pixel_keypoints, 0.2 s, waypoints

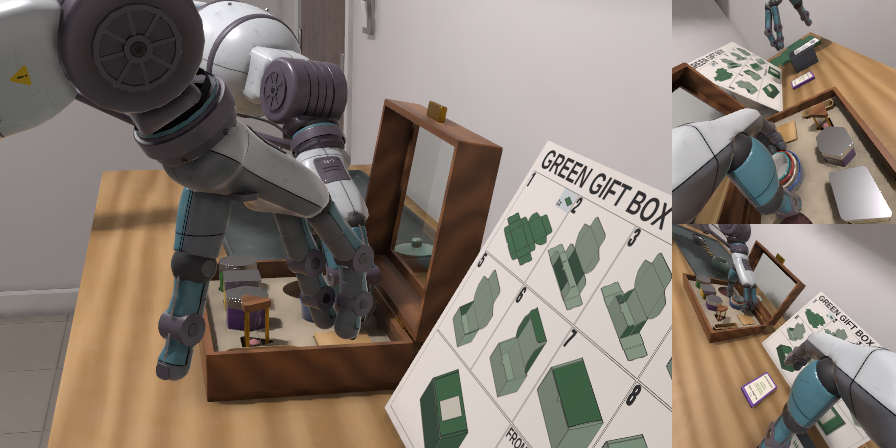R -56 78 715, -2 97 25, 74 -16 65, 119, tips 21 -14 152, 30 130 154, 6 130 155. L -10 83 1140, 0 97 23, -43 -21 88, 76, tips 21 -9 153, 30 -106 155, 6 -106 155. Base. Camera 423, 1 -97 -26

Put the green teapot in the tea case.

R422417500t500500500i500500500m500500500 L490398495471536497508568493t500500500i500500500m500500500 B500501500
